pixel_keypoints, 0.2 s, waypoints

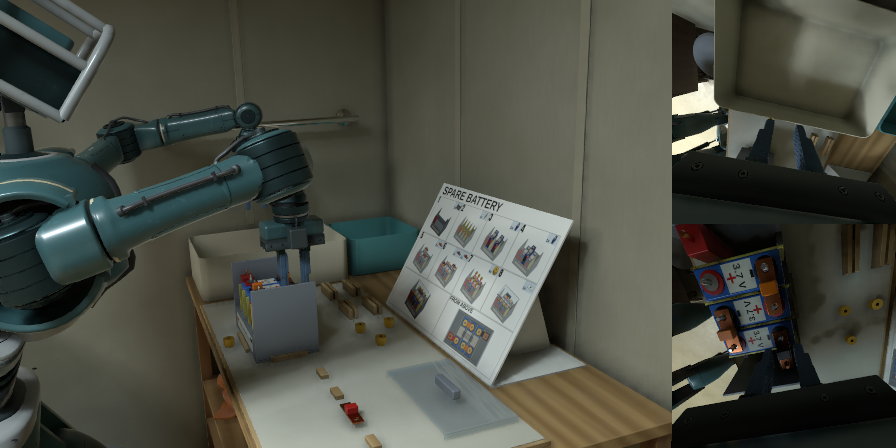R -76 109 1153, 5 97 23, 93 -12 33, 28. L -193 -49 1487, 5 97 22, 94 -12 32, 28. Base. Camera 1289, -5 -97 -23

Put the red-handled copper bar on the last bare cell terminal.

R454479494 B500500500
